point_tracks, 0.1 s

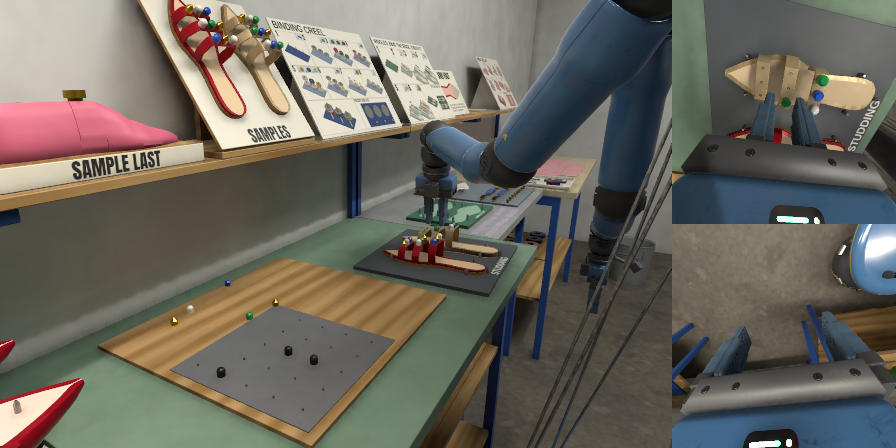R 747 225 1342, 0 96 28, -53 24 -81, 94. L 263 -13 1217, 9 90 42, 87 14 -48, 25. Base. Camera 1243, 0 -96 -28
0: (599.2, 262.0, 1.308)
1: (594.2, 293.6, 1.388)
2: (591.1, 308.4, 1.295)
10: (435.2, 175.0, 1.166)
11: (443.2, 219.3, 1.206)
12: (426.7, 217.0, 1.228)
base: (0.000, 0.000, 0.000)

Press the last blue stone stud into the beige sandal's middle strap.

0: (599.2, 262.0, 1.308)
1: (594.2, 293.5, 1.388)
2: (591.1, 308.4, 1.295)
10: (424.1, 172.8, 1.148)
11: (432.7, 217.5, 1.190)
12: (415.9, 215.3, 1.210)
